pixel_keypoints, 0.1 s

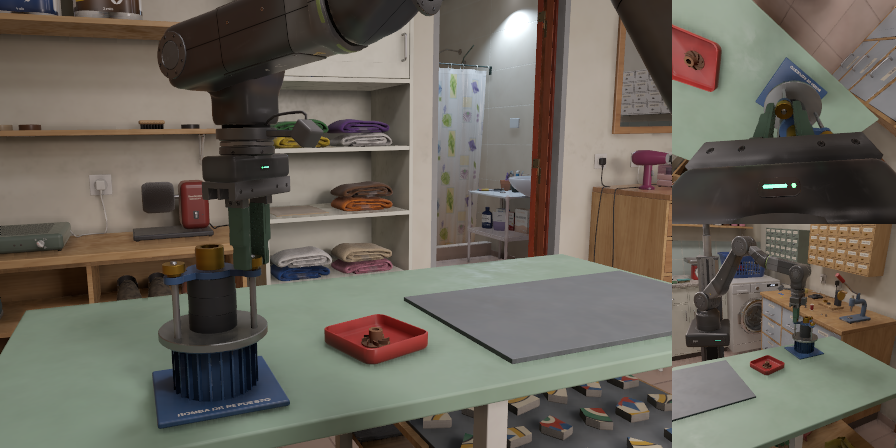R -101 39 675, 2 99 15, -46 14 -88, 25. Camera 318, -1 -99 -16

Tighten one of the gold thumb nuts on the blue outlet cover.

R411395500425542494404550506
